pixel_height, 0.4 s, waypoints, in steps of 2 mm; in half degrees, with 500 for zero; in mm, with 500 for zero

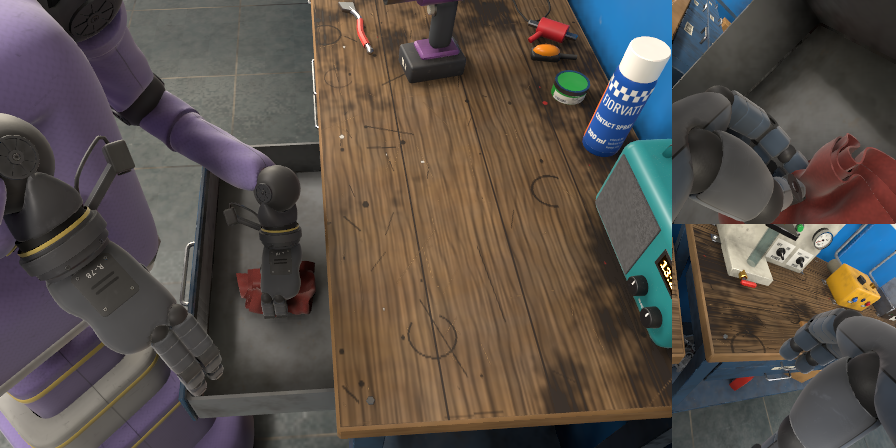R -156 476 219, 0 100 0, 75 0 -66, 83, tips 17 -11 104, 26 92 107, 7 92 107. L -102 843 448, 1 100 -4, -6 4 100, 0, tips 16 -32 105, 26 -45 106, 7 -45 106. Camera 1585, 0 81 59, 100 1 0

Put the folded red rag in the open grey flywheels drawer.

R166338554 L276303371500500500511t501510500i500486500m500483500
